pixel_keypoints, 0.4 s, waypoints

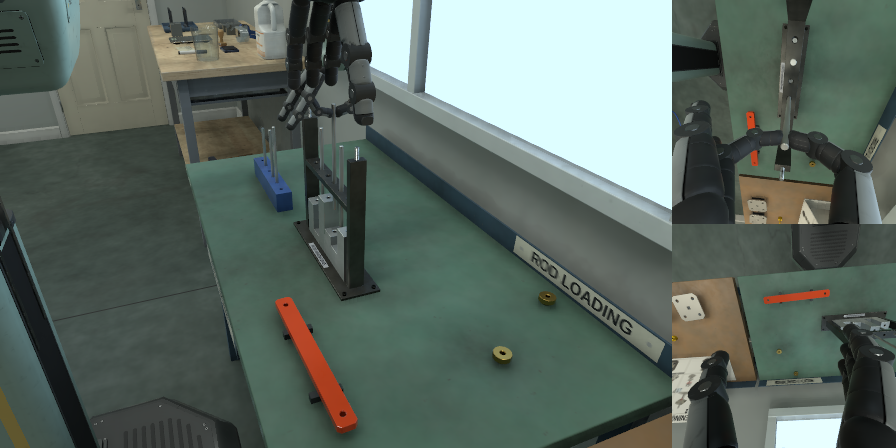R -1 -142 511, 1 87 50, -36 -46 81, 126, tips 0 -75 145, 23 74 147, 0 74 147, -23 74 147. L -6 -191 871, -6 88 47, 93 -12 34, 2, tips 0 12 128, 23 -87 141, 0 -8 130, -23 -84 143. Base. Camera 570, -1 -87 -49

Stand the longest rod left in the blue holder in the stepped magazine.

R497121501526324501476275501t500500500i500500500m500500500r500500500 L500275528501375525492375527t500484489i500500500m500525480r500495496 B500500500
